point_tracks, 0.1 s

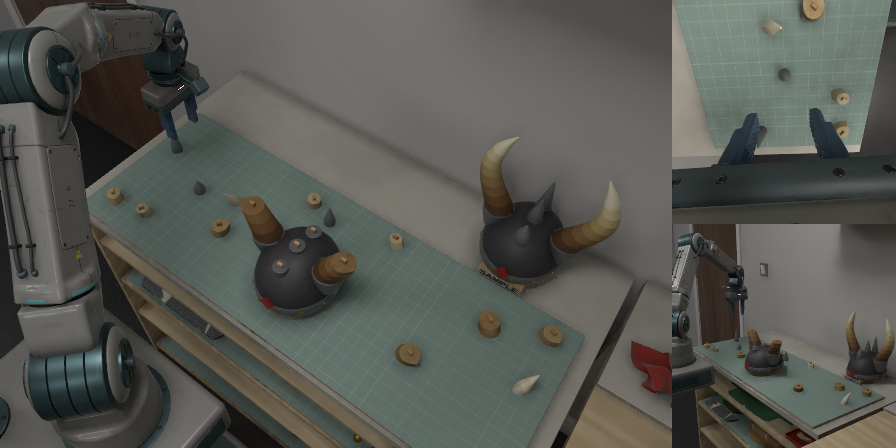R -312 -202 1171, -2 60 80, -55 66 -51, 51. Base. Camera 1042, 2 -60 -80
0: (168.7, 76.0, 1.075)
1: (192.9, 113.5, 1.189)
2: (169.0, 133.5, 1.153)
base: (0.000, 0.000, 0.000)

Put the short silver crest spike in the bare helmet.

0: (175.0, 100.1, 1.121)
1: (197.8, 133.8, 1.236)
2: (175.0, 153.7, 1.200)
